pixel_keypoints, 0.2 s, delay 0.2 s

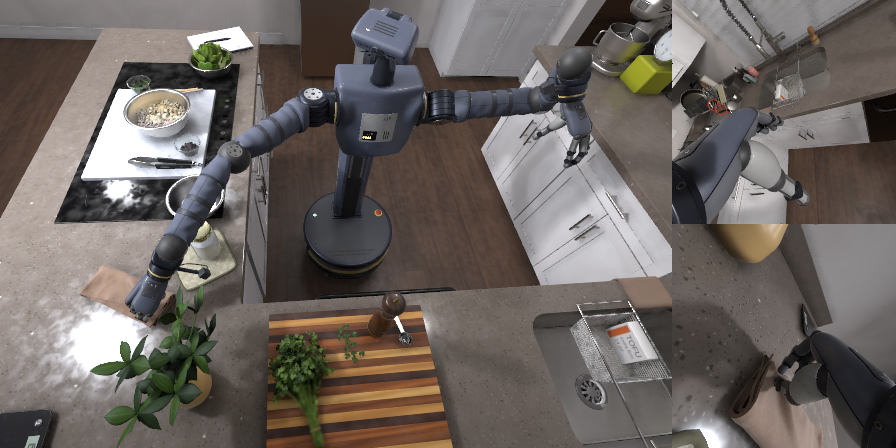R -526 247 902, -52 52 68, -14 73 -67, 0, tips 15 39 123, 16 58 124, 7 44 66, -10 40 59, -21 39 54. L 617 -212 918, -8 53 85, -50 -76 42, 96, tips 15 12 123, 21 -106 124, 4 -106 125, -13 -107 122, -28 -104 102. Camera 965, 7 -53 -85

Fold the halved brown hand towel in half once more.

R317608498315624503309641491t500487502i498510501m500500504r499501505l500500505 L744337500
